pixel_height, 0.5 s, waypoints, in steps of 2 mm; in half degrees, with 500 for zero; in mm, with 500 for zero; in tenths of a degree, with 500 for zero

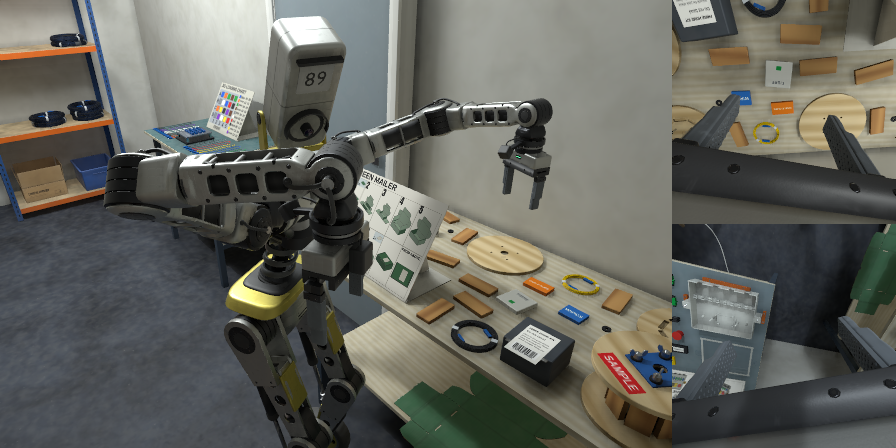R -6 413 541, 0 100 0, 44 0 90, 110. L 447 486 1080, 0 100 0, -34 0 94, 90. Base. Camera 1620, -1 46 89, 100 2 0

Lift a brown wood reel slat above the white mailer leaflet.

R338308604 L517194563501493499500 B500500500
